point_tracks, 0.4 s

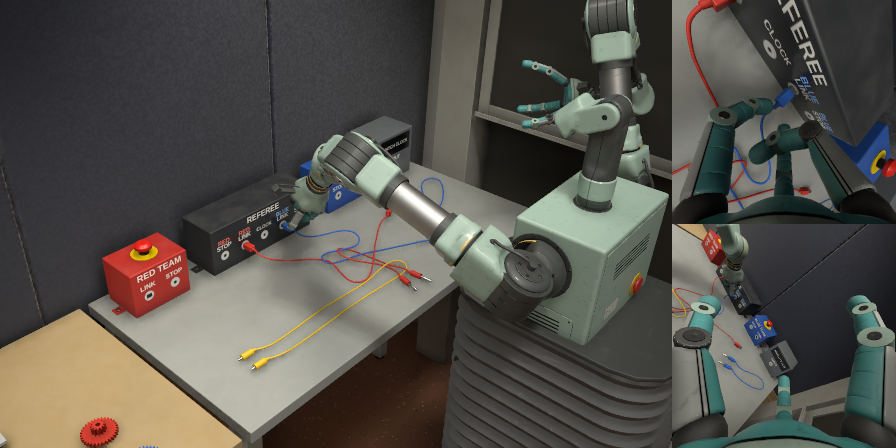R 446 -292 1694, -99 -2 16, 12 -80 59, 142, tips 0 -82 147, 71 41 147, -71 41 147. L -101 -18 1806, -38 50 78, -60 -77 20, 34, tips 0 -28 102, 20 -11 146, -20 -12 147. Base. Camera 1027, 1 -85 -53
0: (578.4, 98.1, 1.675)
1: (526.5, 123.0, 1.646)
2: (523.7, 75.0, 1.743)
3: (0.000, -0.082, 0.147)
4: (0.071, 0.041, 0.147)
5: (-0.071, 0.041, 0.147)
10: (311.6, 190.3, 1.713)
11: (288.2, 207.7, 1.812)
12: (300.8, 224.3, 1.801)
13: (0.000, -0.028, 0.102)
14: (0.020, -0.011, 0.146)
15: (-0.020, -0.012, 0.147)
base: (0.000, 0.000, 0.000)

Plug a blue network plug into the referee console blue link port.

0: (578.2, 98.1, 1.676)
1: (526.4, 123.0, 1.647)
2: (523.6, 75.1, 1.743)
10: (310.3, 196.7, 1.739)
11: (287.1, 216.6, 1.834)
12: (300.2, 232.3, 1.822)
14: (0.020, -0.012, 0.146)
15: (-0.020, -0.011, 0.146)
